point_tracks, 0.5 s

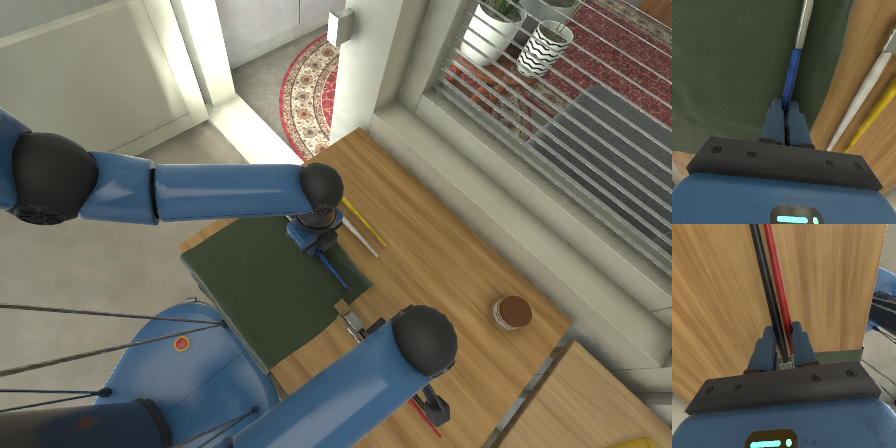R 73 224 577, -10 43 90, -76 55 -35, 25. L -48 44 705, -10 43 90, 76 -55 35, 10. Base. Camera 679, 9 -43 -90
0: (396.5, 348.0, 0.469)
1: (387.2, 345.9, 0.585)
2: (368.4, 364.0, 0.569)
10: (314.6, 218.7, 0.598)
11: (317.7, 240.3, 0.710)
12: (306.4, 248.5, 0.700)
base: (0.000, 0.000, 0.000)

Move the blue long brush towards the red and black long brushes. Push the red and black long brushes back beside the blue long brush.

0: (394.8, 346.8, 0.470)
1: (385.0, 345.7, 0.585)
2: (367.7, 362.3, 0.570)
10: (314.7, 219.9, 0.602)
11: (320.5, 239.1, 0.717)
12: (303.7, 251.4, 0.702)
